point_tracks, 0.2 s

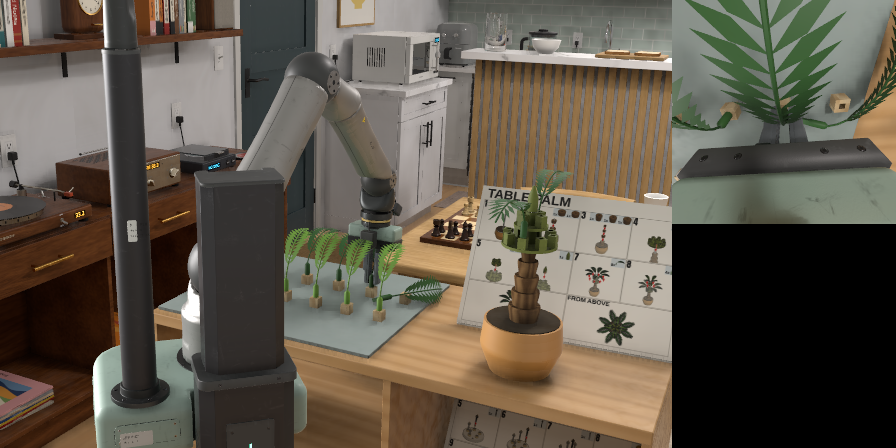R 81 119 1858, -5 97 22, 89 14 -44, 11. Base. Camera 686, 2 -96 -28
0: (374.7, 224.1, 1.832)
1: (365.3, 275.6, 1.865)
2: (377.8, 278.0, 1.852)
base: (0.000, 0.000, 0.000)

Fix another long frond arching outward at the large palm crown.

0: (374.8, 218.9, 1.828)
1: (367.6, 270.9, 1.859)
2: (375.7, 272.5, 1.851)
